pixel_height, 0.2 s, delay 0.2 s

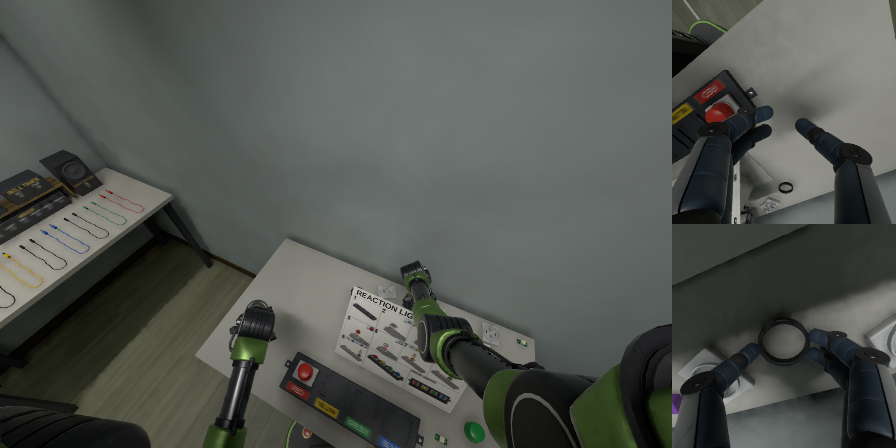R 331 1008 406, 0 100 0, -76 0 65, 52, tips 0 -35 145, 12 35 146, -12 33 146. L -227 845 276, 0 100 0, -46 0 89, 25, tips 0 21 145, 12 -20 147, -12 -21 147. Base. Camera 1024, 0 75 66, 100 0 0

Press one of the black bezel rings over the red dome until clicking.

R414309020500499501482t500522494i500482496m500484497 L266329179500500500499t500500500i500500500m500500500 B500500500
